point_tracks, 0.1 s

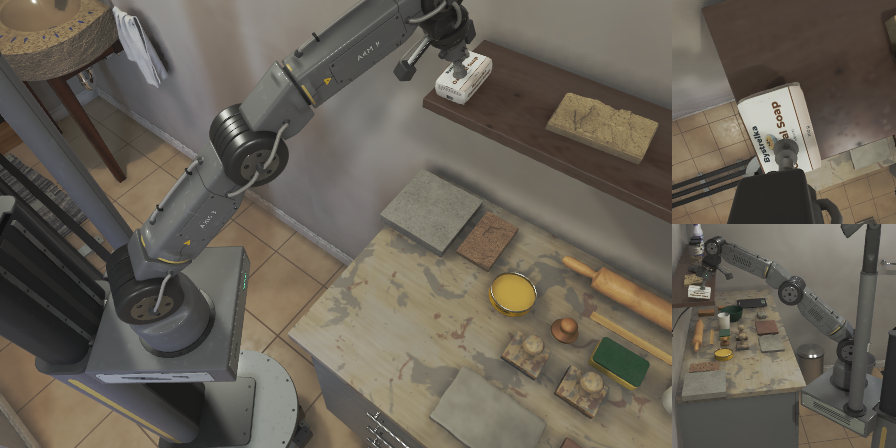R 219 -265 820, 42 35 84, 69 48 -55, 0. Base. Camera 1013, -6 -57 -82
0: (444.5, 23.0, 0.720)
1: (455.4, 69.8, 0.826)
2: (465.0, 73.2, 0.815)
base: (0.000, 0.000, 0.000)

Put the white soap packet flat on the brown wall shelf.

0: (448.9, 27.1, 0.732)
1: (459.3, 72.7, 0.838)
2: (468.7, 76.1, 0.827)
